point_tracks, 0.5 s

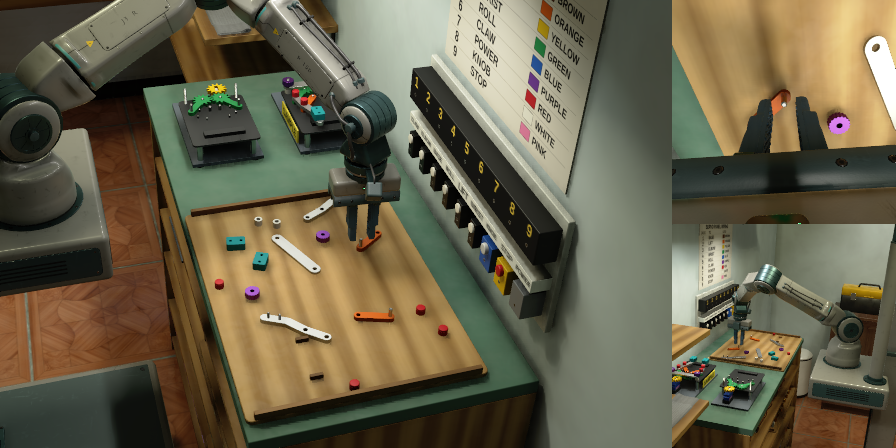R 43 13 1628, -3 80 60, -98 10 -19, 22. Base. Camera 1038, 3 -80 -60
0: (364.0, 171.9, 1.556)
1: (372.4, 229.2, 1.632)
2: (348.5, 231.7, 1.624)
base: (0.000, 0.000, 0.000)

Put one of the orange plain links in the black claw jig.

0: (363.5, 180.9, 1.566)
1: (371.9, 237.4, 1.643)
2: (348.2, 240.0, 1.635)
